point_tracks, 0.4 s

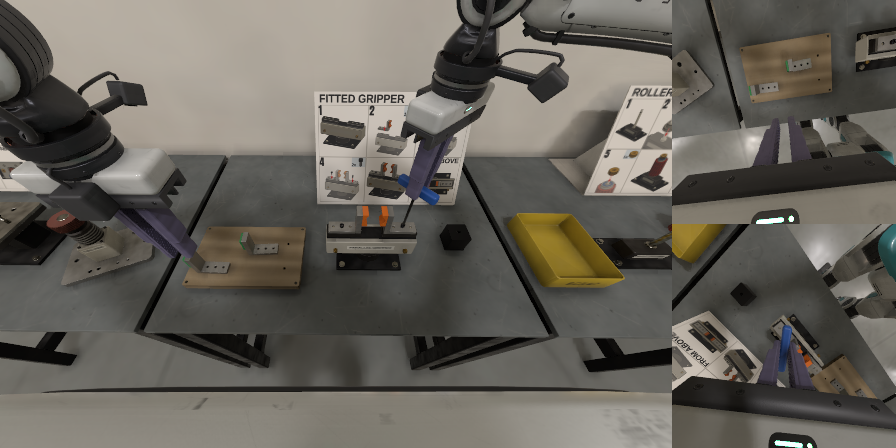R 150 -66 412, 0 61 79, -76 51 -40, 15. L -247 38 354, 0 62 79, 100 1 0, 16. Base. Head 0 52. Camera 1360, 0 -62 -79
0: (441.2, 124.6, 0.317)
1: (422.2, 183.1, 0.419)
2: (410.6, 191.6, 0.404)
10: (121.8, 191.8, 0.260)
11: (190.0, 247.0, 0.354)
12: (167.3, 246.9, 0.354)
base: (0.000, 0.000, 0.000)
head: (-0.001, 0.908)

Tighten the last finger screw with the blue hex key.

0: (441.1, 124.6, 0.316)
1: (414.8, 182.8, 0.418)
2: (418.4, 192.3, 0.403)
10: (121.3, 191.5, 0.259)
11: (189.8, 246.8, 0.353)
12: (167.1, 246.7, 0.354)
head: (-0.002, 0.906)
